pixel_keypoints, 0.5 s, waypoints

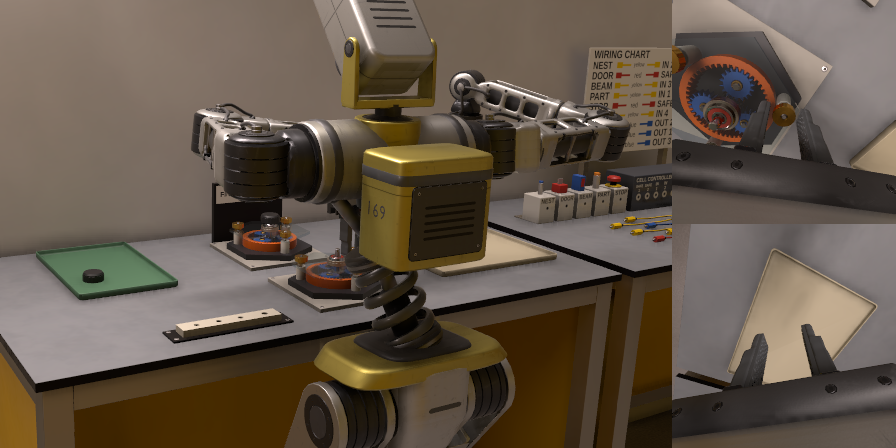R 258 -78 1899, -4 97 25, -94 -12 33, 40. L 34 45 1797, -4 97 25, 67 -16 72, 32. Base. Camera 1409, 4 -97 -25

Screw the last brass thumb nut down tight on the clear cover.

R627357500 L519444500512527502521538497
